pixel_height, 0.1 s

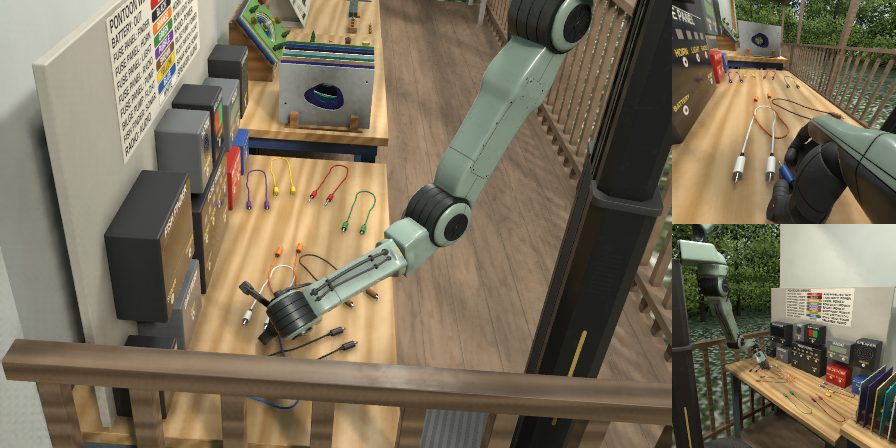R -70 965 1074, -40 87 28, 57 0 82, 17, tips 22 31 129, 23 82 131, 8 53 90, -14 49 79. Base. Camera 964, 3 54 84, 100 -6 0

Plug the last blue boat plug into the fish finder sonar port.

R276328000500500500496t500502500i500495500m500500500r500500500 B500500500
